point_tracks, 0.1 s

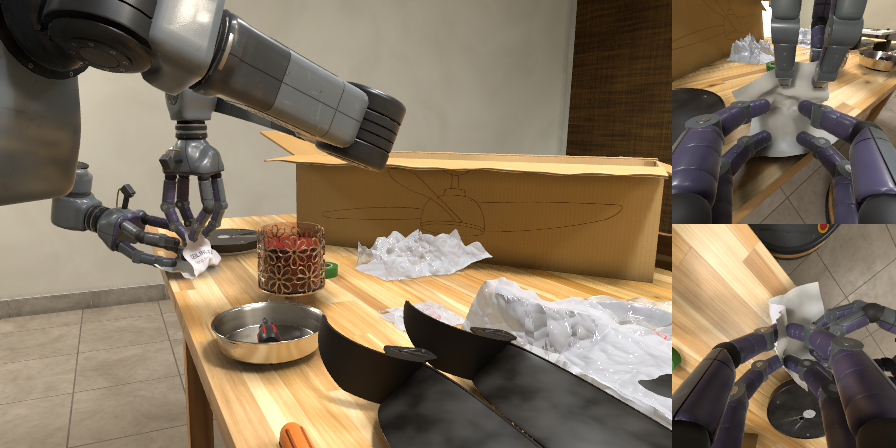R -277 12 1094, 0 98 19, -95 -6 30, 0, tips 22 -6 178, 22 11 177, -22 7 178, -22 -10 178. L -326 51 1139, 92 31 -22, -28 17 -94, 31, tips 22 25 176, 22 -25 176, -22 -25 176, -22 26 176. Camera 296, 0 -98 -18
0: (192.2, 168.2, 1.072)
1: (199.5, 229.3, 1.091)
2: (190.7, 228.7, 1.097)
3: (0.022, -0.006, 0.178)
4: (0.022, 0.011, 0.177)
5: (-0.022, 0.007, 0.178)
6: (-0.022, -0.010, 0.178)
10: (127.6, 229.2, 1.166)
11: (169.7, 250.3, 1.115)
12: (183.4, 245.0, 1.163)
13: (0.022, 0.025, 0.176)
14: (0.022, -0.025, 0.176)
15: (-0.022, -0.025, 0.176)
16: (-0.022, 0.026, 0.176)

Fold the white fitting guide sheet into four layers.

0: (192.1, 168.2, 1.072)
1: (199.4, 229.2, 1.091)
2: (190.6, 228.6, 1.097)
3: (0.022, 0.020, 0.164)
4: (0.022, -0.023, 0.158)
5: (-0.022, -0.028, 0.156)
6: (-0.022, 0.025, 0.157)
10: (120.8, 226.6, 1.170)
11: (161.5, 247.7, 1.117)
12: (177.1, 241.9, 1.170)
13: (0.022, 0.029, 0.176)
14: (0.022, -0.028, 0.176)
15: (-0.022, -0.028, 0.176)
16: (-0.022, 0.029, 0.176)
